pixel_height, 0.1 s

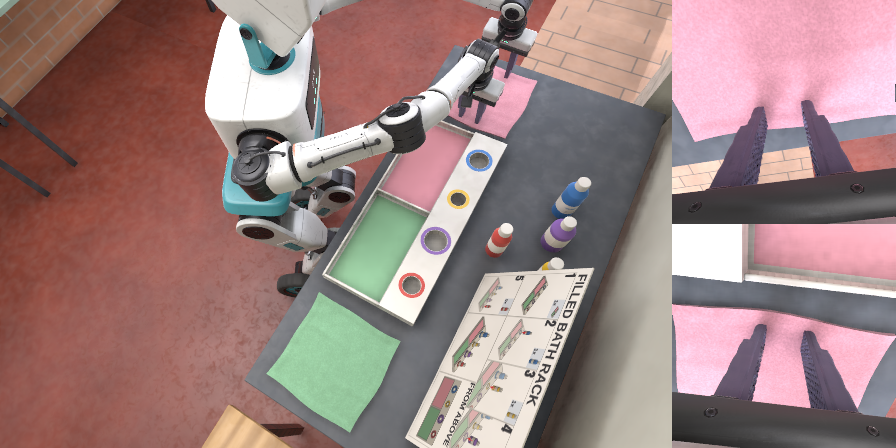R 270 1046 797, 8 99 12, -84 0 54, 38. L 373 1042 950, 8 99 12, -84 0 54, 38. Base. Camera 1063, -10 91 41, 99 11 0

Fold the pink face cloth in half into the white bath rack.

R469115014 L499070018 B500500500
